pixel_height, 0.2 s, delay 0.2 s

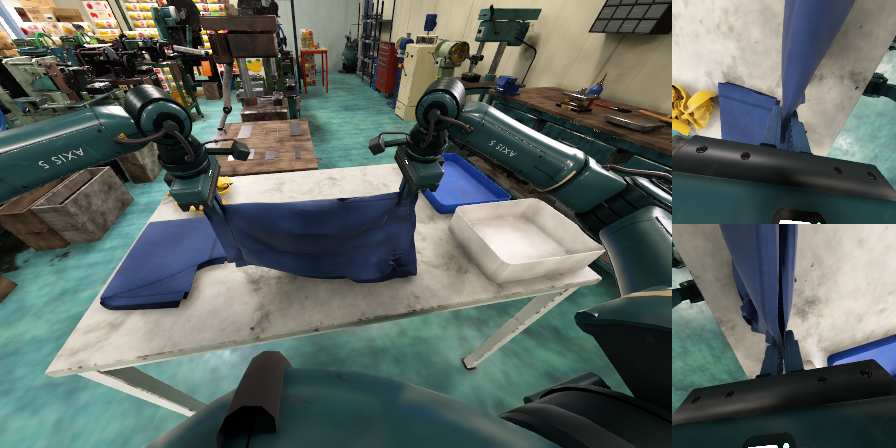R 154 300 416, -3 98 18, -16 -18 97, 5. L -246 299 366, -3 98 20, 16 20 -97, 9. Base. Head -15 42. Camera 512, 0 67 74, 100 0 0

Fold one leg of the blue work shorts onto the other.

R414178280510500502495 L202192282510500502491 B500500500
